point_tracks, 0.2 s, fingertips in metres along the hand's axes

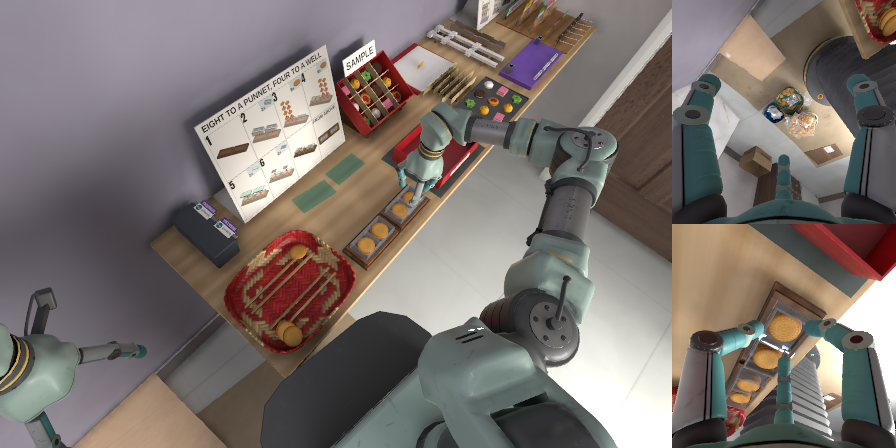R 213 -93 1028, -9 54 84, 75 58 -30, 54, tips 0 -35 147, 30 18 147, -30 18 147. L -354 230 520, -5 53 85, 77 -52 37, 142, tips 0 82 147, 71 -41 147, -71 -41 147. Base. Camera 873, 5 -53 -85
0: (425.2, 159.3, 0.928)
1: (401.7, 181.8, 1.040)
2: (423.7, 196.8, 1.017)
3 thumb: (0.000, -0.035, 0.147)
4 index: (0.030, 0.018, 0.147)
5 middle: (-0.030, 0.018, 0.147)
10: (22.9, 371.8, 0.418)
11: (136.4, 351.1, 0.550)
12: (16.4, 430.8, 0.490)
13 thumb: (0.000, 0.082, 0.147)
14 index: (0.071, -0.041, 0.147)
15 middle: (-0.071, -0.041, 0.147)
base: (0.000, 0.000, 0.000)

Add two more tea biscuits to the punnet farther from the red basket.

0: (425.3, 158.8, 0.927)
1: (401.6, 181.2, 1.038)
2: (424.1, 196.6, 1.016)
3 thumb: (0.000, -0.036, 0.147)
4 index: (0.031, 0.018, 0.147)
10: (22.8, 372.1, 0.418)
11: (136.4, 351.2, 0.550)
12: (16.3, 430.8, 0.490)
